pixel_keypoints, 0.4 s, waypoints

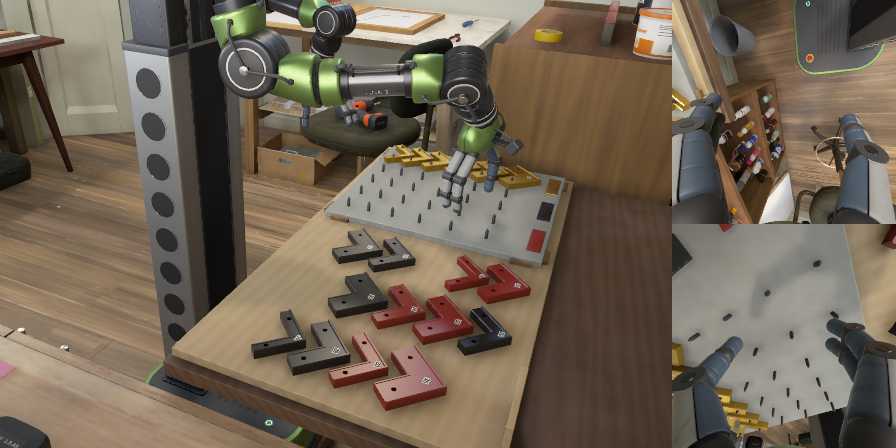R 247 -56 1070, -3 88 48, -74 30 -60, 93, tips 0 -56 145, 12 54 147, -12 55 147. L -20 -253 1434, 16 94 29, -77 -7 63, 126, tips 0 75 145, 12 -74 147, -12 -74 147. Base. Camera 1420, 3 -88 -48

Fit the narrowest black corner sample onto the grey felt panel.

R590395384604481397558515384t500499500i500500500 L483270500 B500500500
